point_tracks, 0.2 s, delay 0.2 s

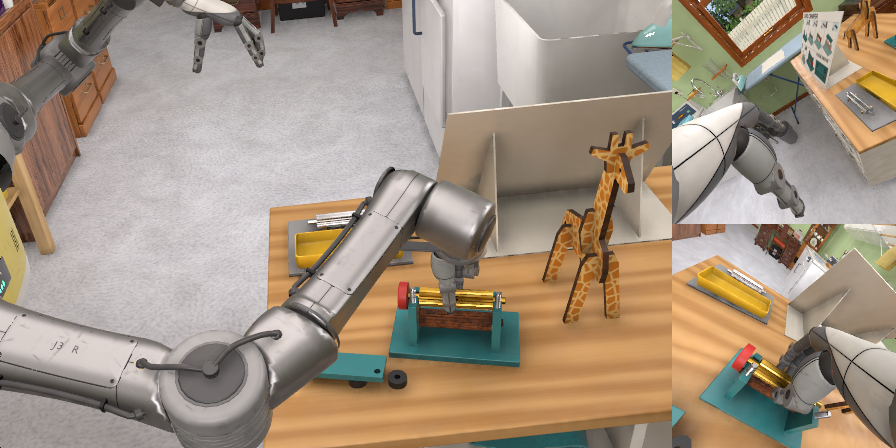R 168 106 1044, 9 83 55, 20 -55 81, 22, tips 15 31 134, 26 69 135, 6 70 135, -11 47 60. L -214 -316 1402, 8 83 55, -98 16 -10, 104, tips 9 10 133, 25 -112 135, 6 -113 135, -11 -113 131. Camera 758, -8 -83 -55
0: (449.3, 227.4, 0.978)
1: (448.2, 304.2, 1.027)
2: (450.1, 286.1, 1.061)
3: (0.015, 0.031, 0.134)
4: (0.026, 0.069, 0.135)
5: (0.006, 0.070, 0.135)
6: (-0.011, 0.047, 0.060)
10: (216.2, 1.8, 1.336)
11: (195.4, 67.1, 1.396)
12: (257.8, 58.4, 1.408)
13: (0.009, 0.010, 0.133)
14: (0.025, -0.112, 0.135)
15: (0.006, -0.113, 0.135)
16: (-0.011, -0.113, 0.131)

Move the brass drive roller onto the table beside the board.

0: (450.0, 219.6, 0.971)
1: (449.1, 294.1, 1.026)
2: (450.4, 282.4, 1.047)
3: (0.017, 0.054, 0.126)
4: (0.024, 0.055, 0.131)
5: (0.007, 0.057, 0.130)
10: (216.1, 1.7, 1.336)
11: (195.3, 67.1, 1.396)
12: (257.7, 58.3, 1.408)
